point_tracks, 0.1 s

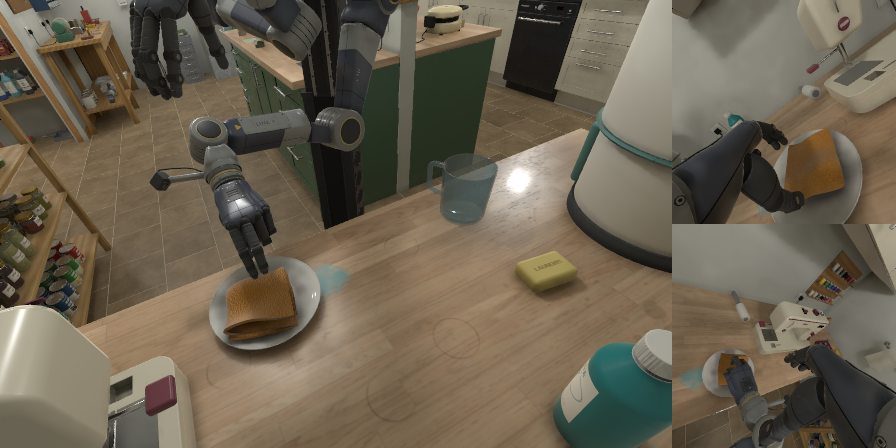R -195 -215 468, 10 75 65, -33 64 -69, 96, tips 15 -12 123, 21 106 124, 4 106 125, -13 107 122, -28 104 102. L -145 64 572, 27 90 34, -42 -21 88, 71, tips 15 -3 124, 24 -89 125, 6 -90 125, -10 -40 66, -22 -39 60. Camera 487, -10 -75 -65
0: (160.5, -33.6, 0.390)
1: (221.2, 60.4, 0.508)
2: (170.7, 86.9, 0.428)
3: (0.015, -0.012, 0.123)
4: (0.021, 0.106, 0.124)
5: (0.004, 0.106, 0.125)
6: (-0.013, 0.107, 0.122)
7: (-0.028, 0.104, 0.102)
10: (225.2, 195.7, 0.531)
11: (247.2, 251.9, 0.612)
12: (257.3, 268.2, 0.532)
13: (0.015, -0.003, 0.124)
14: (0.024, -0.089, 0.125)
15: (0.006, -0.090, 0.125)
16: (-0.010, -0.040, 0.066)
17: (-0.022, -0.039, 0.060)

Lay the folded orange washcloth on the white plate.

0: (160.7, -33.5, 0.390)
1: (221.3, 60.5, 0.508)
2: (170.9, 87.0, 0.428)
10: (223.8, 190.5, 0.503)
11: (244.7, 245.2, 0.594)
12: (257.0, 266.2, 0.518)
13: (0.015, -0.004, 0.124)
14: (0.024, -0.090, 0.125)
16: (-0.010, -0.041, 0.066)
17: (-0.021, -0.039, 0.059)
